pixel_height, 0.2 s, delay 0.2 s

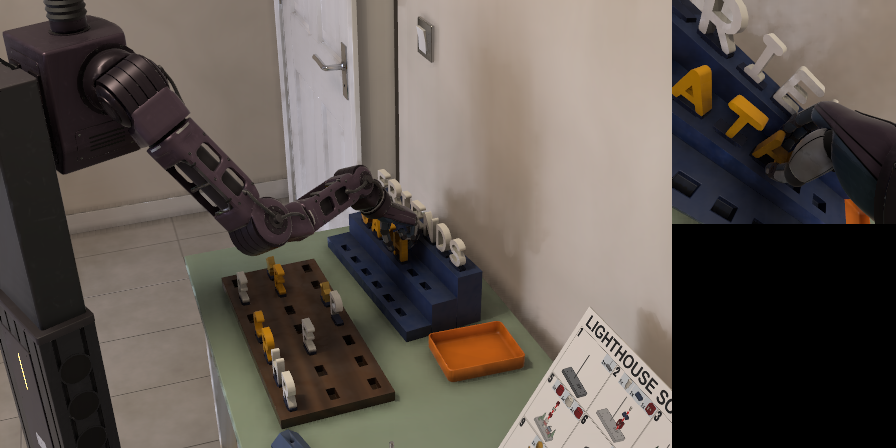R 91 954 1622, 4 100 2, 92 -5 38, 23, tips 13 21 105, 20 58 105, 6 56 105, -9 34 55, -18 32 49. Base. Camera 1063, -2 48 87, 100 4 0

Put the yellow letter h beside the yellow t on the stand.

R400234131500500500503t500500500i501500500m501506501r500500501l500500501 B500500500
